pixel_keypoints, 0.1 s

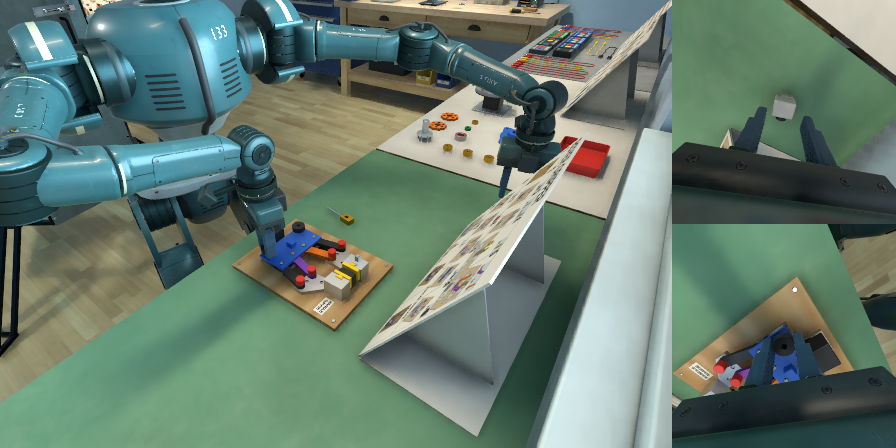R -133 43 738, 2 79 61, -49 -52 70, 25. L 396 -67 841, 2 79 61, 94 20 -29, 44. Base. Camera 1352, -2 -79 -61

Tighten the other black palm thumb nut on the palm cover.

R422454500434539507428525494 B500500500
